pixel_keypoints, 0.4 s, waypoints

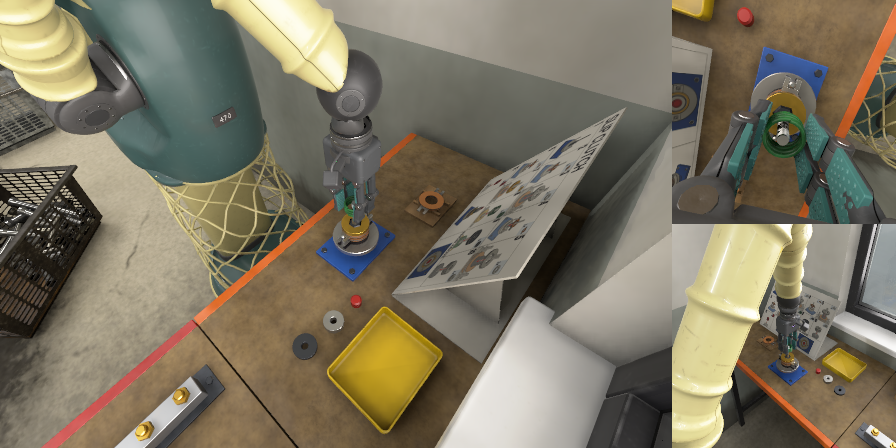R 35 -41 590, 7 61 79, -73 -50 46, 36. Base. Camera 588, -7 -61 -79

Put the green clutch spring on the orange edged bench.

R515385483527471488507453484 B500500500
